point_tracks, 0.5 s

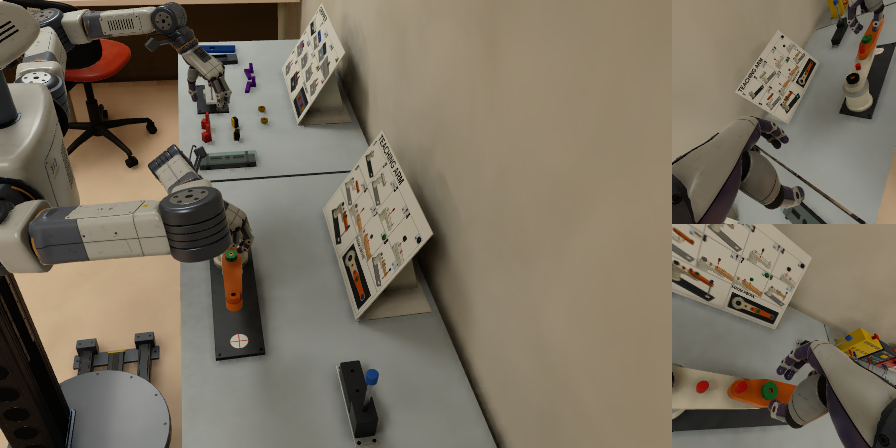R -234 43 1333, -6 75 66, 98 18 -11, 36, tips 15 21 124, 24 72 125, 7 72 126, -10 40 66, -21 39 60. L -338 -325 1593, -6 76 65, -91 -30 27, 65, tips 15 -7 125, 24 -87 126, 7 -87 126, -10 -41 66, -22 -39 60. Base. Camera 1119, 6 -76 -65
0: (225.8, 200.1, 1.254)
1: (216.8, 240.1, 1.336)
2: (241.1, 244.7, 1.330)
3: (0.015, 0.021, 0.124)
4: (0.024, 0.072, 0.125)
5: (0.007, 0.072, 0.126)
6: (-0.010, 0.040, 0.066)
7: (-0.021, 0.039, 0.060)
10: (203.1, 57.3, 1.515)
11: (193.4, 95.9, 1.605)
12: (220.8, 103.8, 1.582)
13: (0.015, -0.007, 0.125)
14: (0.024, -0.087, 0.126)
15: (0.007, -0.087, 0.126)
16: (-0.010, -0.041, 0.066)
17: (-0.022, -0.039, 0.060)
base: (0.000, 0.000, 0.000)

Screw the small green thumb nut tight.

0: (226.6, 210.5, 1.274)
1: (217.2, 252.6, 1.348)
2: (242.5, 250.4, 1.358)
4: (0.024, 0.072, 0.126)
6: (-0.010, 0.041, 0.065)
10: (203.1, 57.3, 1.515)
11: (193.3, 95.9, 1.605)
12: (220.7, 103.8, 1.582)
15: (0.007, -0.087, 0.125)
16: (-0.010, -0.041, 0.065)
17: (-0.021, -0.039, 0.059)
